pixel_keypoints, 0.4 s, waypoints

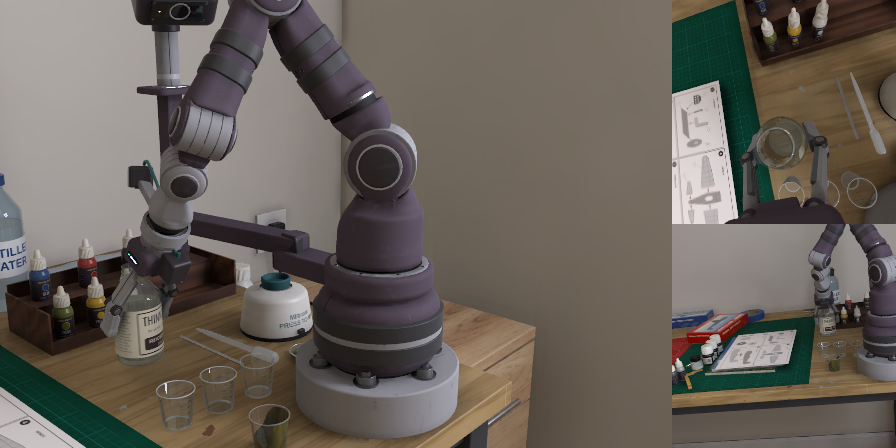R -208 94 766, -37 75 55, 67 -19 72, 48. Camera 379, 1 -97 -26

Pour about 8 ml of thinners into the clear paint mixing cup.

R350469446315629461362599447
